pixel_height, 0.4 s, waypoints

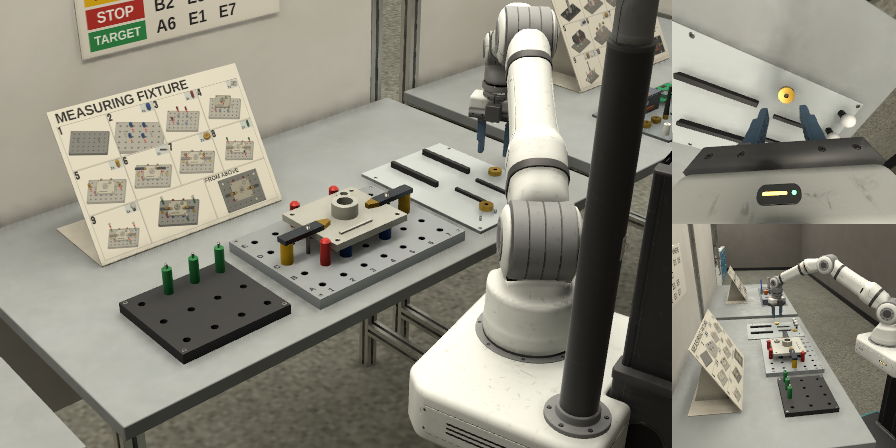R 336 873 1930, -1 100 -1, 93 0 -37, 44. Camera 949, 0 48 88, 100 0 0

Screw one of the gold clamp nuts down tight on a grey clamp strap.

R495160042500495500500
